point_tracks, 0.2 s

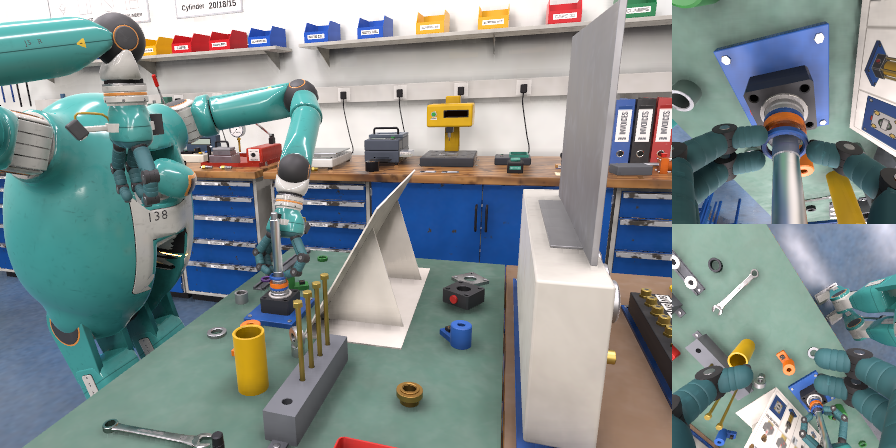R -297 -31 728, 3 96 27, -62 -19 76, 47, tips 0 -33 130, 12 31 131, -12 31 131. L -123 113 1018, -14 99 -8, 82 7 -56, 30, tips 0 26 130, 12 -20 130, -12 -22 131. Base. Camera 457, -4 -96 -26
0: (129.1, 122.7, 0.696)
1: (147.8, 206.1, 0.703)
2: (134.2, 199.2, 0.754)
3: (0.000, -0.033, 0.130)
4: (0.012, 0.031, 0.131)
5: (-0.012, 0.031, 0.131)
10: (285.5, 220.6, 1.028)
11: (286.4, 277.4, 1.004)
12: (268.7, 274.4, 1.033)
13: (0.000, 0.026, 0.130)
14: (0.012, -0.020, 0.130)
15: (-0.012, -0.022, 0.131)
base: (0.000, 0.000, 0.000)

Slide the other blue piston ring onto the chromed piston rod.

0: (129.1, 122.6, 0.696)
1: (147.8, 206.0, 0.703)
2: (134.2, 199.2, 0.754)
3: (0.000, -0.032, 0.130)
10: (286.1, 222.0, 1.029)
11: (284.4, 278.4, 1.009)
12: (271.9, 276.2, 1.029)
13: (0.000, 0.020, 0.127)
14: (0.012, -0.017, 0.129)
15: (-0.012, -0.016, 0.129)
